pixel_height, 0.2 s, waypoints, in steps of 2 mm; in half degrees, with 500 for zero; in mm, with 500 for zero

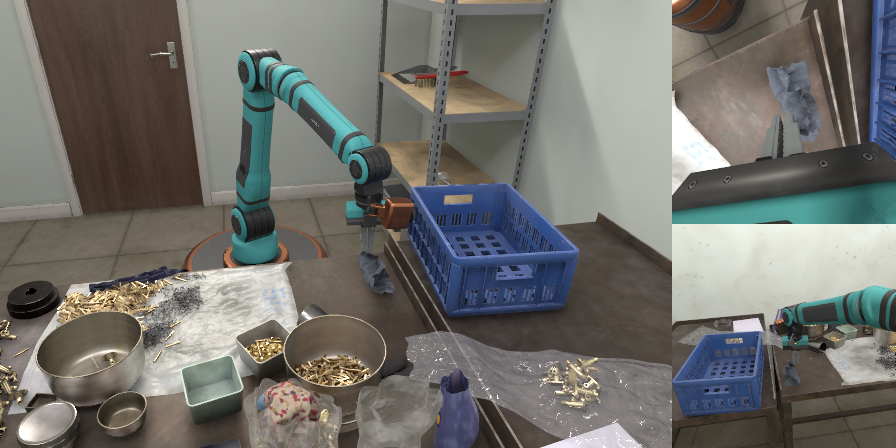R 86 656 1101, 0 100 0, 100 0 5, 5. Camera 1511, 0 47 88, 100 -1 0

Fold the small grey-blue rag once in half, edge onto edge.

R370261412500573498503
